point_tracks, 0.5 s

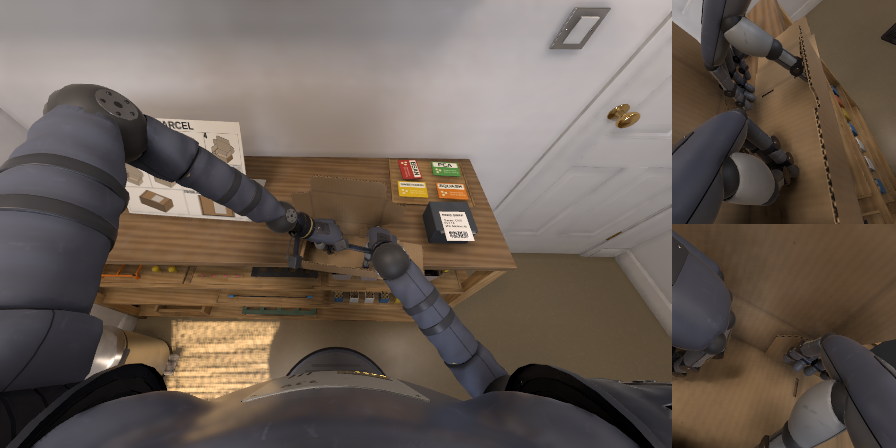R 92 79 691, -13 49 86, 23 -83 51, 92, tips 15 -7 124, 21 101 125, 4 98 125, -12 99 121, -28 97 106. L -21 78 709, -1 49 87, -99 14 -9, 0, tips 13 -49 121, 21 -48 124, 5 -52 125, -13 -51 122, -28 -53 109. Base. Head 0 56. Camera 1467, 0 -56 -83
0: (378.5, 231.0, 0.588)
1: (363.4, 268.0, 0.662)
2: (369.6, 233.7, 0.719)
3: (0.015, -0.007, 0.124)
4: (0.021, 0.101, 0.125)
5: (0.004, 0.098, 0.125)
6: (-0.012, 0.099, 0.121)
7: (-0.028, 0.097, 0.106)
10: (327.5, 230.6, 0.604)
11: (324.8, 249.7, 0.708)
12: (331.4, 248.7, 0.710)
13: (0.013, -0.049, 0.121)
14: (0.021, -0.048, 0.124)
15: (0.005, -0.052, 0.125)
16: (-0.013, -0.051, 0.122)
17: (-0.028, -0.053, 0.109)
base: (0.000, 0.000, 0.000)
head: (0.001, 0.976)

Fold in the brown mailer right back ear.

0: (378.2, 230.7, 0.589)
1: (364.0, 262.3, 0.672)
2: (368.4, 238.4, 0.713)
3: (0.016, 0.019, 0.127)
4: (0.021, 0.088, 0.128)
5: (0.004, 0.092, 0.125)
6: (-0.012, 0.100, 0.121)
7: (-0.028, 0.099, 0.105)
10: (326.9, 232.4, 0.611)
11: (324.1, 251.0, 0.714)
12: (330.7, 250.0, 0.716)
13: (0.021, -0.079, 0.102)
14: (0.019, -0.028, 0.114)
15: (0.005, -0.041, 0.119)
17: (-0.028, -0.054, 0.109)
